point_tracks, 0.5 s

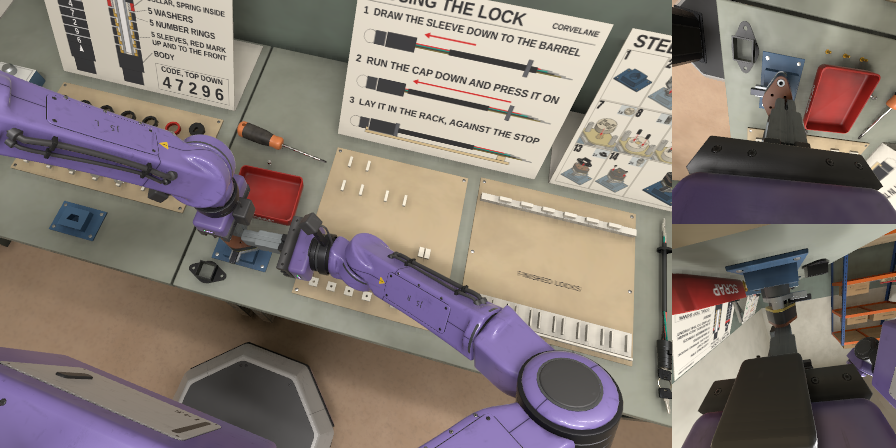R -149 25 745, -94 -18 29, -27 90 -34, 0. L -175 6 745, 1 36 93, 28 -90 34, 3. Base. Camera 787, 0 -36 -93
0: (313.5, 250.4, 0.710)
1: (252.1, 232.0, 0.748)
2: (248.2, 242.3, 0.741)
10: (217.6, 198.4, 0.633)
11: (238.0, 220.9, 0.748)
12: (233.4, 232.5, 0.741)
base: (0.000, 0.000, 0.000)

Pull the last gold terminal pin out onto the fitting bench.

0: (320.0, 249.9, 0.698)
1: (257.6, 231.4, 0.737)
2: (253.7, 241.9, 0.730)
10: (215.7, 192.0, 0.630)
11: (236.1, 216.3, 0.745)
12: (232.0, 226.6, 0.738)
